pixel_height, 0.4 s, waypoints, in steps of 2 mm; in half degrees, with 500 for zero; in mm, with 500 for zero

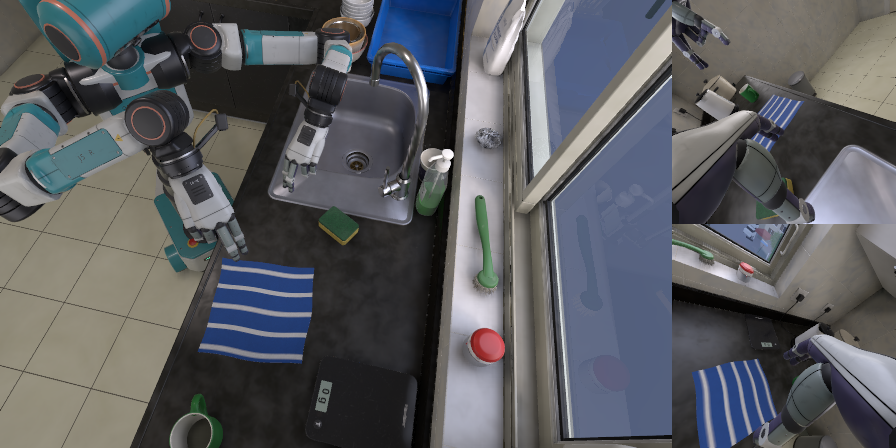R -179 619 341, 0 100 0, 54 0 -84, 93, tips 15 -10 122, 24 103 119, 6 105 123, -9 31 79, -18 33 70. L -62 771 596, 0 100 0, 49 0 87, 93, tips 15 10 122, 23 -103 119, 6 -105 123, -9 -31 79, -19 -32 71. Camera 1721, 3 87 50, 100 -3 0

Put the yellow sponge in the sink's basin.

R225228551t500500500i500500500m499500500r500500499l500500500 L303175470502504500499t500495501i500502501m500503500r500501500l501500500
